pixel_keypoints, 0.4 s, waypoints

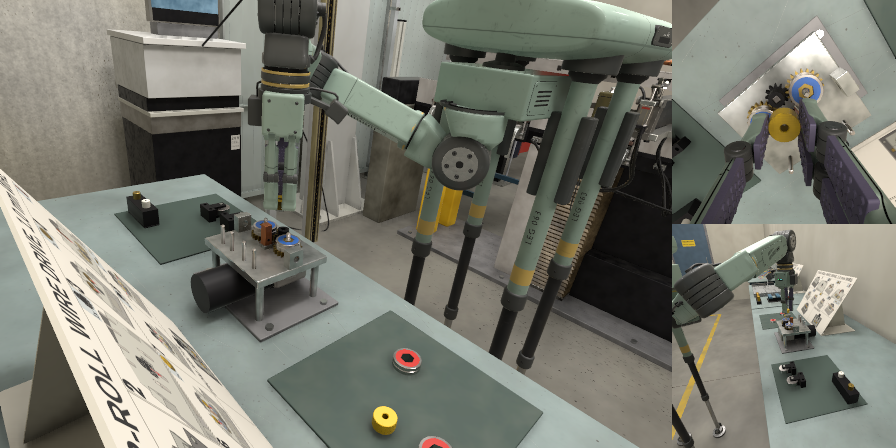R -81 -45 605, -10 90 43, 6 44 -90, 24. Base. Camera 390, 9 -90 -43

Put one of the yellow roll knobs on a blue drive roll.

R458349479451467470455481489 B499500500
